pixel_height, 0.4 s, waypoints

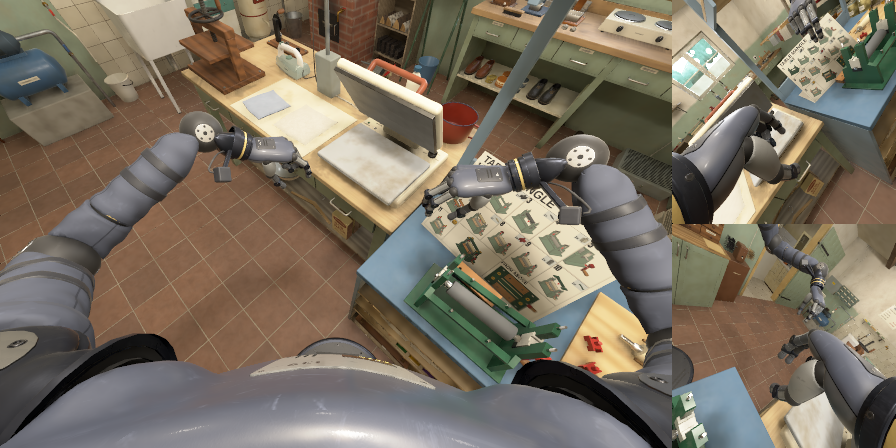R 230 435 296, -26 97 4, -96 -26 14, 40, tips 15 19 124, 24 75 125, 6 75 125, -10 40 66, -21 39 60. L -104 459 413, 25 97 7, -93 26 -27, 35, tips 15 -12 125, 15 -81 126, 6 -43 74, -10 -40 66, -21 -39 60. Base. Camera 747, 0 85 52, 100 0 0

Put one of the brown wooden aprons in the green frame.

R441211312500500500499t500500500i500500500m500500500r500500500l500500500 L294178288500500500500t500500500i500500500m501500500r500500499l500500500 B499500352
